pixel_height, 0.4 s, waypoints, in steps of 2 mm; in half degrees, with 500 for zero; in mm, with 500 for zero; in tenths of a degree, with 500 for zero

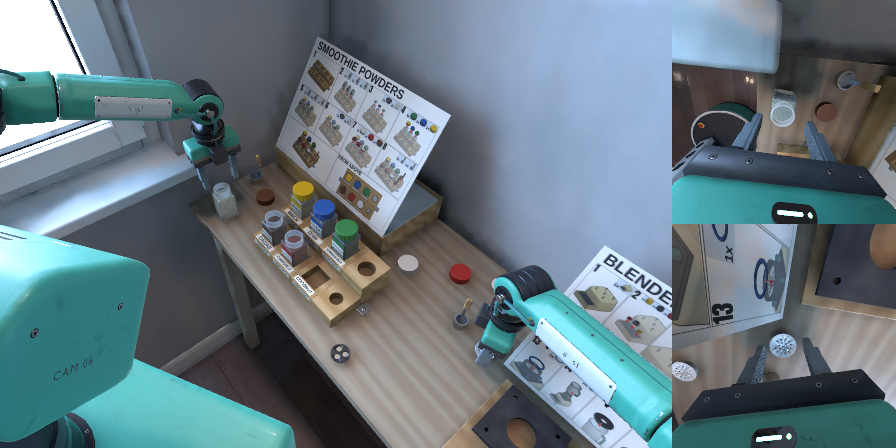R 318 799 381, -1 100 0, -51 0 -86, 53. L -261 700 756, 0 100 0, 82 0 58, 62. Base. Camera 1624, 2 75 66, 100 -2 0

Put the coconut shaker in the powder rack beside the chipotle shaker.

R486346412 L222190441500499500498 B500500500
